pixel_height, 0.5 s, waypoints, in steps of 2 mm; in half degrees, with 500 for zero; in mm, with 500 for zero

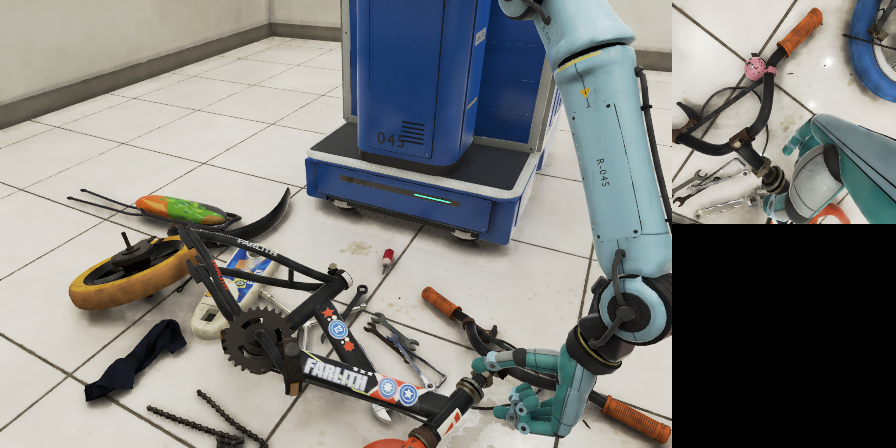R 218 605 470, -78 50 37, 41 86 -31, 43, tips 18 14 148, 18 98 149, 7 52 88, -12 48 79, -25 46 71. Camera 695, -2 54 84, 100 3 0

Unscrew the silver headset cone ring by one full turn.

R481388041500500500498t500503500i500497500m500500500r500500500l500500500
